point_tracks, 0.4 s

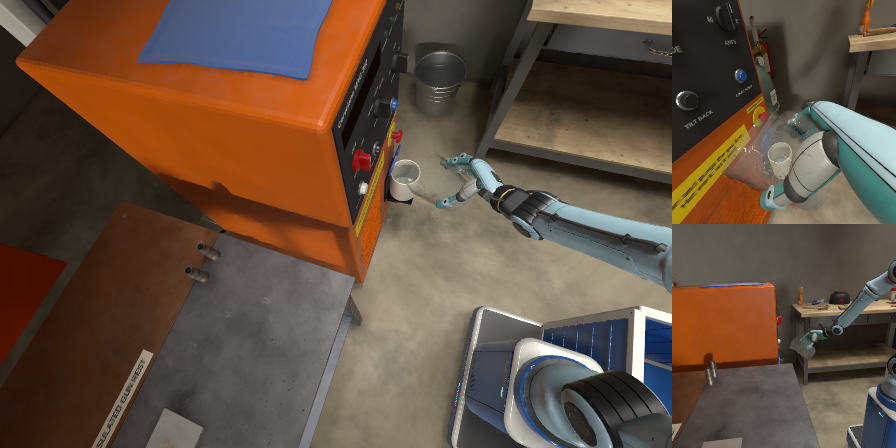R 294 -109 849, -55 12 83, 22 -93 28, 103, tips 17 -3 148, 25 120 150, 5 116 149, -14 115 145, -33 114 127. Camera 1581, -13 -38 -92
0: (485.4, 171.5, 0.750)
1: (440.7, 203.7, 0.832)
2: (446.3, 162.8, 0.867)
3: (0.017, -0.003, 0.148)
4: (0.025, 0.120, 0.150)
5: (0.005, 0.116, 0.149)
6: (-0.014, 0.115, 0.145)
7: (-0.033, 0.114, 0.127)

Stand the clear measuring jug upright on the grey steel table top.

0: (491.1, 206.8, 0.663)
1: (431.0, 227.6, 0.722)
2: (439.0, 185.4, 0.751)
3: (0.017, 0.028, 0.149)
4: (0.025, 0.112, 0.152)
5: (0.006, 0.101, 0.149)
6: (-0.014, 0.111, 0.145)
